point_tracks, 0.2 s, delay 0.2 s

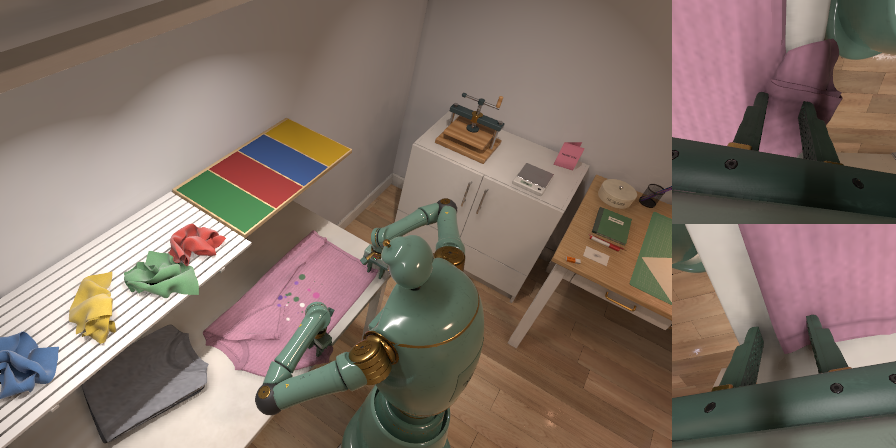R 161 200 1960, -7 71 70, -81 -45 37, 44. L -75 444 1685, -8 71 70, 70 54 -47, 32. Base. Camera 2302, 8 -71 -70
0: (378.1, 252.2, 1.875)
1: (380.8, 275.3, 1.948)
2: (367.6, 267.7, 1.971)
10: (315.4, 329.8, 1.600)
11: (318.8, 353.2, 1.673)
12: (308.9, 343.4, 1.697)
base: (0.000, 0.000, 0.000)

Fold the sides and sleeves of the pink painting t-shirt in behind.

0: (376.2, 251.3, 1.880)
1: (376.9, 273.3, 1.956)
2: (367.5, 267.8, 1.973)
10: (314.8, 329.7, 1.602)
11: (316.9, 351.8, 1.678)
12: (309.7, 344.6, 1.696)
